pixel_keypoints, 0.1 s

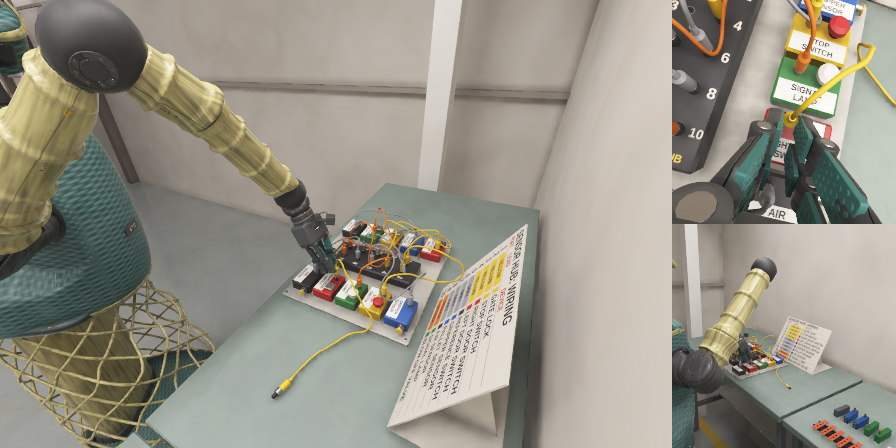R -19 116 886, 45 85 27, -50 48 -72, 14. Base. Camera 1510, -5 -85 -52

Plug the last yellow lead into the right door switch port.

R473508503494559497490565508 B500500500
